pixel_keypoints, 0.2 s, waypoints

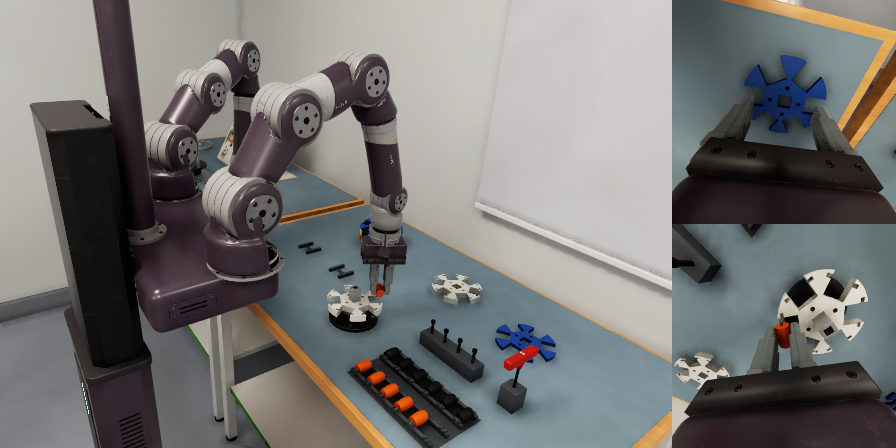R 101 147 1113, -5 91 40, -100 -1 -9, 20. L -262 33 1423, -5 91 41, -57 -36 74, 80. Base. Camera 669, 4 -91 -41

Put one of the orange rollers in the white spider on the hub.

R547524502547594501538594502 L410459500 B501500500
